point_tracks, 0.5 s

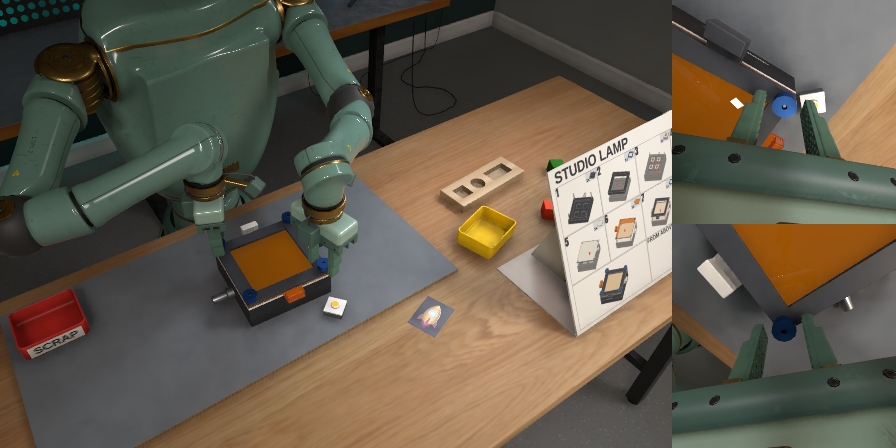R -216 31 1047, 1 73 69, 17 68 -72, 38. L -22 67 1008, -2 72 69, 74 47 -47, 38. Base. Camera 828, -1 -73 -69
0: (206.3, 189.6, 0.965)
1: (216.5, 229.1, 1.068)
2: (217.1, 251.2, 1.027)
10: (322.5, 210.9, 0.925)
11: (334.6, 269.4, 0.995)
12: (310.5, 252.7, 1.022)
base: (0.000, 0.000, 0.000)

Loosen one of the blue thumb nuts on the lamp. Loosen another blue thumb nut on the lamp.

0: (206.3, 190.1, 0.966)
1: (216.6, 229.6, 1.069)
2: (217.2, 251.7, 1.027)
10: (323.0, 211.3, 0.926)
11: (335.2, 269.8, 0.996)
12: (311.1, 253.2, 1.023)
